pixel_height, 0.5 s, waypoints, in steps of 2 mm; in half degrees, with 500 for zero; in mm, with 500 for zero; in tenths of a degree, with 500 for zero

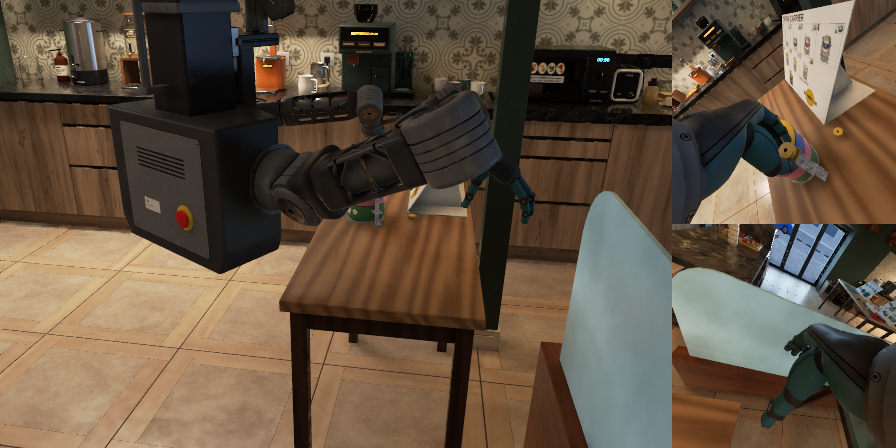R 315 385 1033, 5 99 14, 90 1 -43, 96, tips 15 -12 123, 21 106 124, 4 106 125, -13 107 122. L 126 460 1604, 0 100 1, -21 1 -98, 23, tips 15 -27 125, 23 -66 125, 6 -66 126, -10 -40 66. Base. Camera 1438, 0 38 93, 100 0 0

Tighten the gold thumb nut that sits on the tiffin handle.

L378164488500520500483t502490497i499503499m500503498r500500497 B500500500
